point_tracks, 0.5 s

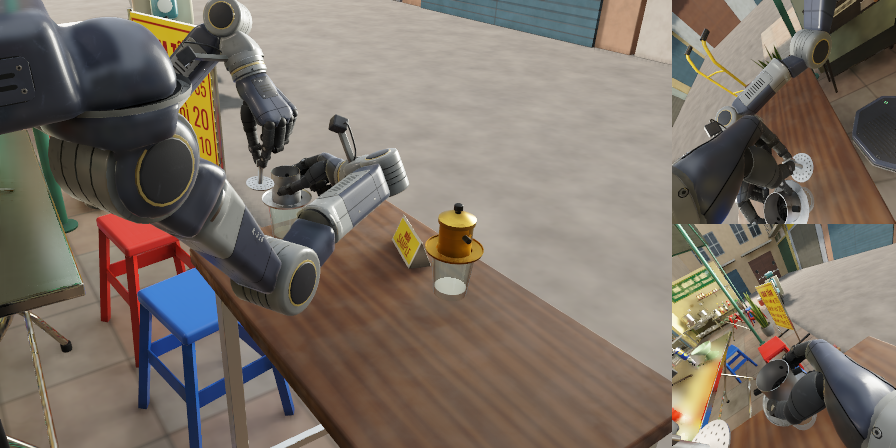R -90 -77 1187, -87 35 35, 15 -48 87, 49, tips 16 15 124, 24 79 126, 7 79 125, -10 43 56, -22 42 51. L -124 -110 1062, -7 85 53, -70 -42 58, 0, tips 16 -36 124, 17 -50 125, 6 -45 63, -10 -43 56, -22 -42 51. Base. Camera 1437, 0 -88 -48
0: (343.0, 158.3, 1.146)
1: (283.6, 190.3, 1.157)
2: (291.6, 175.1, 1.217)
3: (0.016, 0.015, 0.124)
4: (0.024, 0.079, 0.126)
5: (0.007, 0.079, 0.125)
6: (-0.010, 0.043, 0.056)
7: (-0.022, 0.042, 0.051)
10: (262.7, 90.9, 0.999)
11: (258.1, 156.4, 1.068)
12: (265.5, 160.7, 1.056)
13: (0.016, -0.036, 0.124)
14: (0.017, -0.050, 0.125)
15: (0.006, -0.045, 0.063)
16: (-0.010, -0.043, 0.056)
17: (-0.022, -0.042, 0.051)
base: (0.000, 0.000, 0.000)

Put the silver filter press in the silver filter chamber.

0: (343.1, 159.4, 1.147)
1: (284.7, 189.9, 1.165)
2: (291.0, 178.0, 1.212)
3: (0.017, 0.039, 0.120)
4: (0.022, 0.066, 0.124)
5: (0.006, 0.067, 0.123)
6: (-0.010, 0.043, 0.055)
7: (-0.021, 0.041, 0.052)
10: (294.8, 72.1, 1.060)
11: (282.9, 132.3, 1.134)
12: (290.9, 136.8, 1.125)
13: (0.019, -0.049, 0.120)
14: (0.019, -0.038, 0.119)
16: (-0.011, -0.042, 0.056)
